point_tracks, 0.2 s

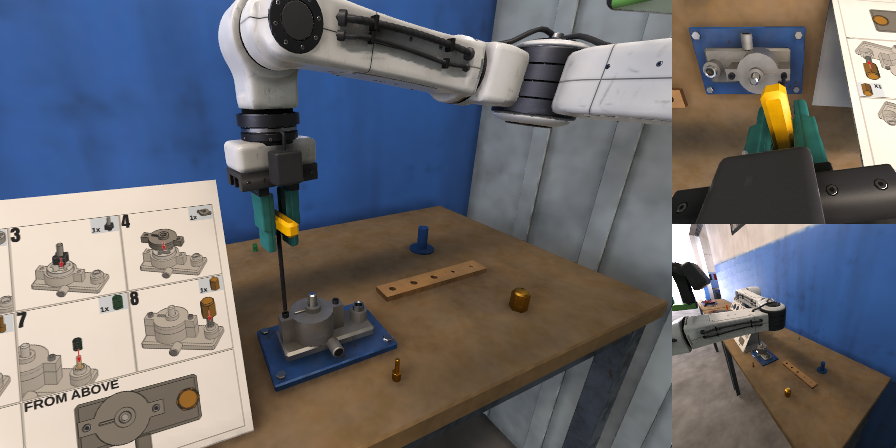R -73 17 421, 2 93 37, -82 22 -52, 20. Base. Camera 364, -2 -93 -37
0: (269.4, 140.4, 0.377)
1: (291.9, 232.3, 0.432)
2: (263.6, 239.9, 0.411)
base: (0.000, 0.000, 0.000)

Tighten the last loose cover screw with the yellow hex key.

0: (270.3, 142.4, 0.378)
1: (283.7, 234.7, 0.430)
2: (274.1, 240.5, 0.414)
